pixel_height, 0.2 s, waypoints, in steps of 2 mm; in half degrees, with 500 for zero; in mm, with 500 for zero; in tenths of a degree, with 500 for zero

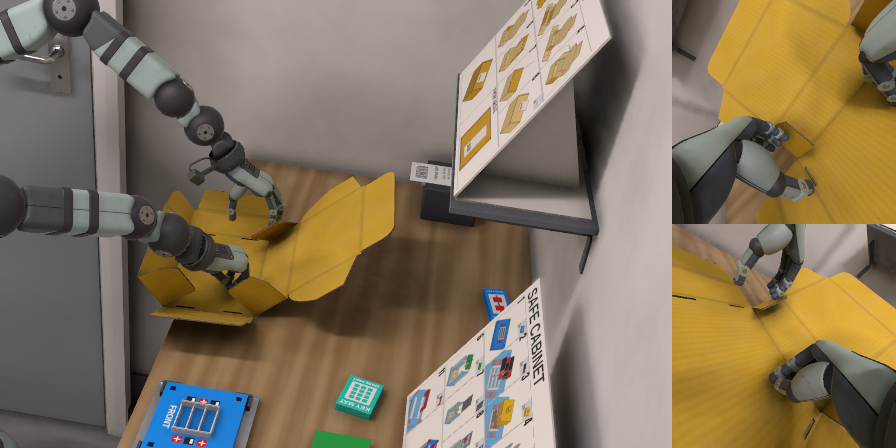R -85 1017 1347, 5 97 24, 91 -15 39, 0, tips 11 39 102, 19 41 105, 3 40 103, -10 39 100. L -54 966 1481, 0 100 6, -100 0 7, 60, tips 12 -2 104, 18 -74 106, 3 -76 105, -11 -77 102. Base. Camera 1812, 6 54 84, 99 -10 0

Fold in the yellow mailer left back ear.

R226286393500500502500t499499499i501501500m499504502r500503501 L257230415501500501501t500500500i501500500m500500500r500501500 B500500500
